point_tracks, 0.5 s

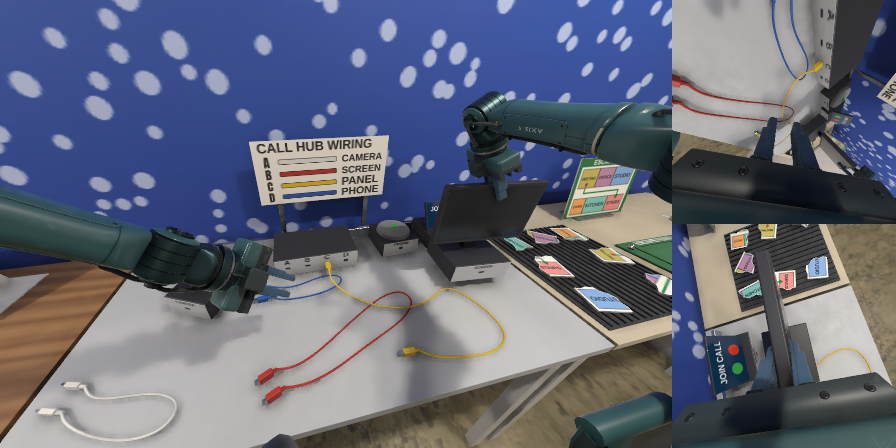R 403 -79 561, 50 70 52, 13 53 -84, 18. L -101 121 444, 57 38 73, 30 -92 25, 21. Base. Camera 505, 0 -85 -53
0: (489.3, 149.9, 0.499)
1: (490.5, 188.4, 0.577)
2: (501.6, 194.6, 0.545)
10: (228.7, 270.1, 0.357)
11: (287.8, 273.9, 0.449)
12: (280.5, 294.2, 0.439)
base: (0.000, 0.000, 0.000)

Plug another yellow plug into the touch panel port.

0: (520.7, 150.0, 0.448)
1: (517.1, 192.5, 0.525)
2: (525.5, 196.1, 0.508)
10: (227.3, 270.9, 0.355)
11: (287.1, 274.3, 0.447)
12: (279.7, 294.8, 0.437)
